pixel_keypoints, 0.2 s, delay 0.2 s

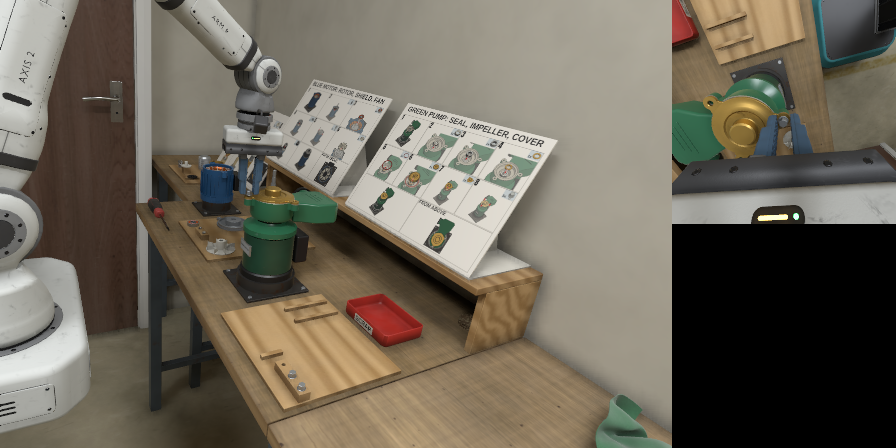R -178 -74 947, -14 93 34, -92 0 -39, 16. Camera 1292, 14 -93 -35

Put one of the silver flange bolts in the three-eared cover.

R417356500416441510409447490
